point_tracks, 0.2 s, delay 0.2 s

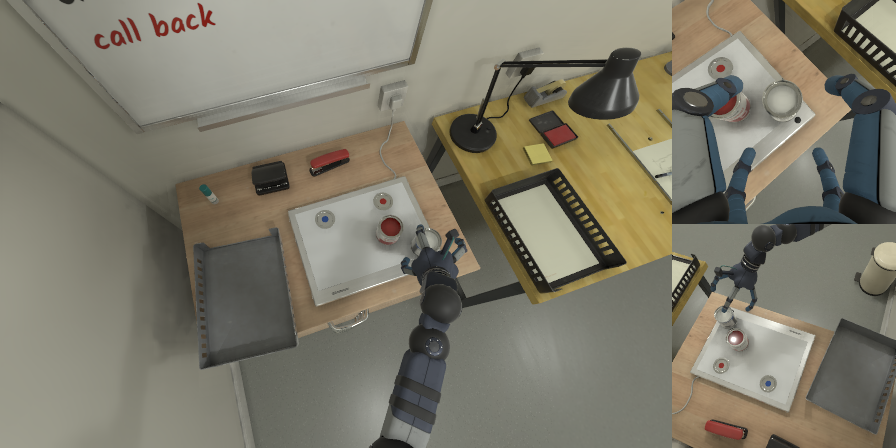R 250 73 771, 24 -29 93, 46 87 16, 122, tips 0 -69 147, 69 0 147, 0 69 146, -69 0 146. Camera 901, 0 -36 -93
0: (434.2, 271.1, 0.660)
1: (419.4, 227.1, 0.760)
2: (441.7, 273.9, 0.782)
3: (0.000, -0.069, 0.147)
4: (0.069, 0.000, 0.147)
5: (0.000, 0.069, 0.146)
6: (-0.069, 0.000, 0.146)

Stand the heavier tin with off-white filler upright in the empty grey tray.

0: (433.3, 269.4, 0.668)
1: (419.3, 227.4, 0.769)
2: (440.5, 271.8, 0.789)
3: (0.000, -0.065, 0.147)
4: (0.065, 0.000, 0.147)
5: (0.000, 0.064, 0.146)
6: (-0.064, 0.000, 0.146)
